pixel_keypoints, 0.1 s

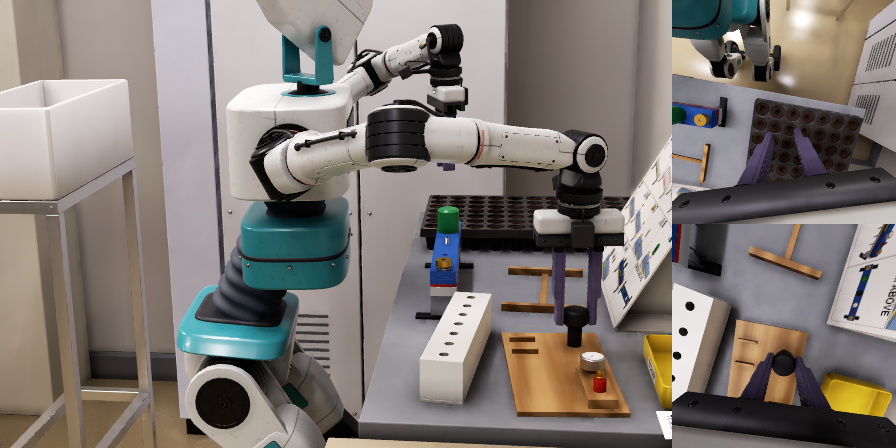R 371 142 1623, 3 97 26, 100 -1 -5, 38. L 233 -130 2220, 3 97 26, -17 -25 95, 38. Base. Camera 615, -3 -97 -25

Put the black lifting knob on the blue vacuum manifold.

R739510498730622497743622499 L608324500 B500500500
